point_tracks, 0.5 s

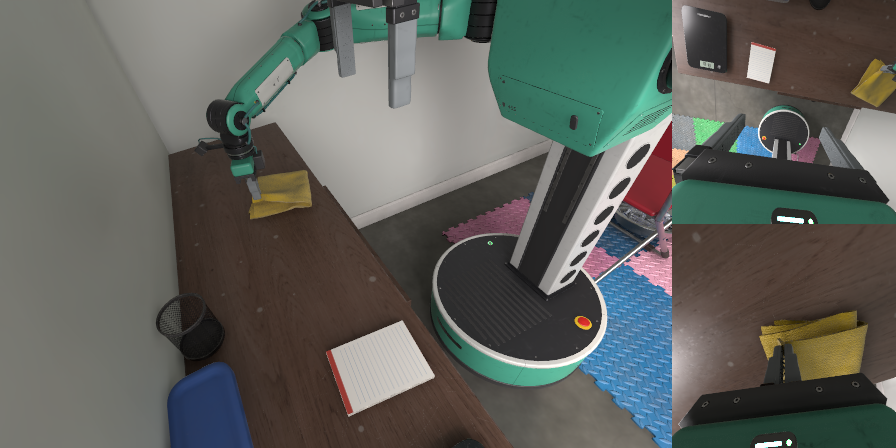R -208 -80 833, 12 73 68, -15 -66 73, 3. L 37 -162 352, 12 73 67, -40 -58 71, 110. Camera 1342, -12 -72 -68
0: (240.8, 152.4, 0.752)
1: (255.3, 195.2, 0.825)
2: (255.6, 190.0, 0.842)
10: (361.8, -69.9, 0.271)
11: (343.9, 63.3, 0.398)
12: (401.3, 93.8, 0.306)

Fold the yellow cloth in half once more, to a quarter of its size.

0: (239.6, 151.2, 0.746)
1: (254.4, 194.0, 0.820)
2: (254.7, 189.4, 0.835)
10: (361.7, -69.6, 0.272)
11: (344.0, 63.5, 0.398)
12: (401.3, 93.9, 0.306)
